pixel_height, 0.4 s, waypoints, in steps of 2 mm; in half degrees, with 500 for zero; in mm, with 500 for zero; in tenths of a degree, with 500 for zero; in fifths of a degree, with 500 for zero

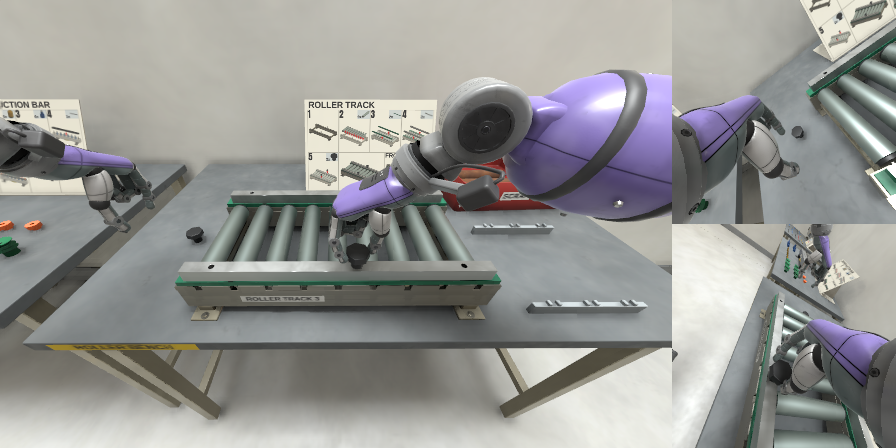R 32 252 246, 0 100 0, -96 0 26, 13, tips 0 26 125, 30 64 126, 6 44 70, -10 41 62. L -358 237 325, 0 100 0, 1 0 -100, 33, tips 15 -13 124, 15 -80 126, 6 -43 74, -10 -40 66. Base. Head 0 39. Camera 1204, 0 63 78, 100 0 0

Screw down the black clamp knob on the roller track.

R356250476500500500491t517509497i488492497m500500499r500500500 L136212483500500500501t500501500i500500500m500499499r500500500 B500500500 E500499
